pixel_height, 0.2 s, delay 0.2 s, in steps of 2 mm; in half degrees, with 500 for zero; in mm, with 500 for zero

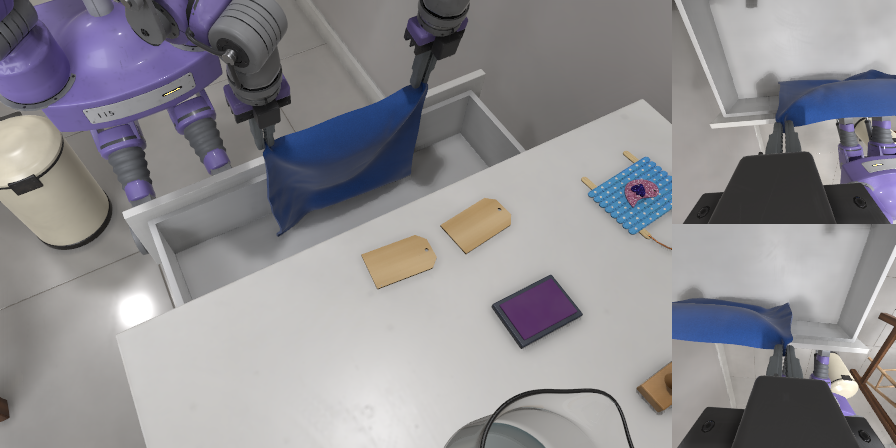R -134 619 533, -9 98 17, -90 -1 -44, 4. L 118 619 659, -9 98 17, -89 0 -45, 3. Camera 1435, -3 85 52, 100 4 0

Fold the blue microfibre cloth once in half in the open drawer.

R280181381490500495501 L430119381490501495497
